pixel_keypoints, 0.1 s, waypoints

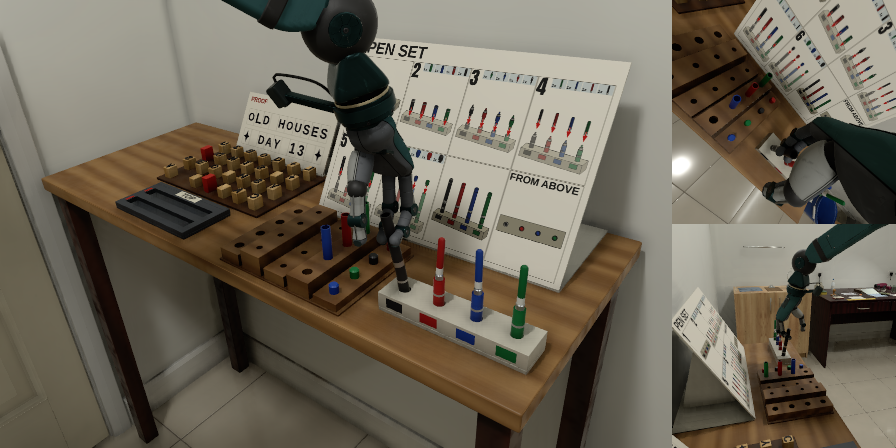R 46 11 659, -9 99 5, 65 2 76, 40, tips 15 19 125, 24 74 125, 6 75 125. Camera 1257, -7 -87 -48

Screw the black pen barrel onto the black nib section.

R553366490516516519545519494t500500500i491487496m511499500
